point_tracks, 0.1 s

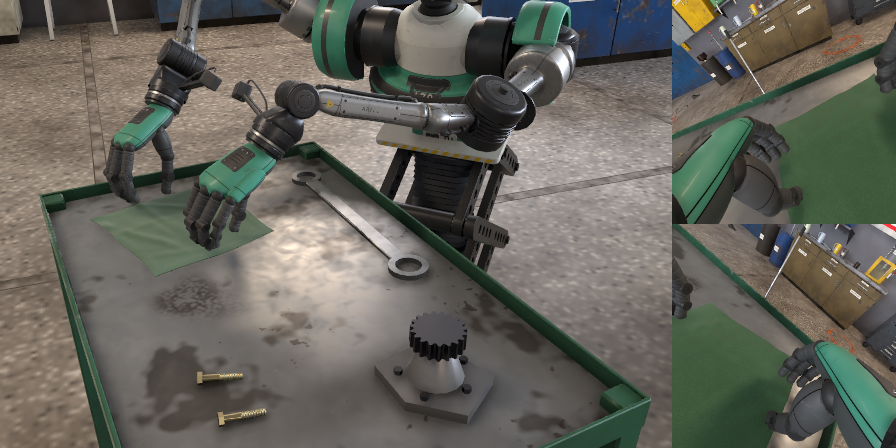R -303 -54 1120, 7 95 30, -69 26 -67, 46, tips 15 16 125, 21 77 125, 4 77 126, -12 78 122, -28 78 110. L -174 7 1007, -18 84 51, 72 -24 65, 45, tips 15 -16 125, 21 -77 125, 4 -76 125, -12 -78 122, -28 -80 109. Camera 1357, -1 -88 -48
0: (136.9, 115.9, 1.083)
1: (165.5, 185.1, 1.142)
2: (130.1, 194.5, 1.098)
3: (0.015, 0.016, 0.125)
4: (0.021, 0.077, 0.125)
5: (0.004, 0.077, 0.126)
6: (-0.012, 0.078, 0.122)
7: (-0.028, 0.078, 0.110)
10: (223.5, 154.4, 0.946)
11: (234.0, 222.4, 1.028)
12: (197.0, 233.4, 0.986)
13: (0.015, -0.016, 0.125)
14: (0.021, -0.077, 0.125)
15: (0.004, -0.076, 0.125)
16: (-0.012, -0.078, 0.122)
17: (-0.028, -0.080, 0.109)

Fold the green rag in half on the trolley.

0: (135.4, 116.5, 1.082)
1: (166.4, 184.2, 1.144)
2: (130.2, 195.0, 1.101)
3: (0.015, 0.015, 0.125)
4: (0.021, 0.078, 0.126)
6: (-0.013, 0.078, 0.122)
7: (-0.028, 0.080, 0.110)
10: (215.3, 156.1, 0.940)
11: (231.5, 222.9, 1.024)
12: (192.4, 235.6, 0.984)
15: (0.004, -0.078, 0.125)
17: (-0.028, -0.079, 0.109)
